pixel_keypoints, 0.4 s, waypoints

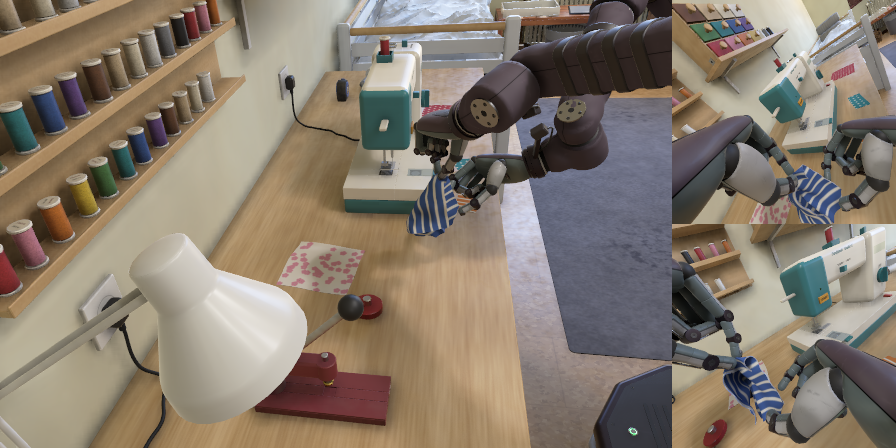R 232 -39 1028, -69 72 -3, -49 -44 75, 15, tips 15 20 140, 15 64 141, 7 35 79, -9 32 71, -22 32 63. L 190 -99 970, -3 69 73, 42 67 -61, 0, tips 15 -35 141, 15 -49 141, 7 -38 66, -9 -37 58, -23 -35 52. Camera 674, -8 -83 -55

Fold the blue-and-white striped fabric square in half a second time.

R659403499622473502613465497t500505500i500495500m500500500r500500500l500500500 L615336500t501487496i502511495m500500500r500501500l500500500
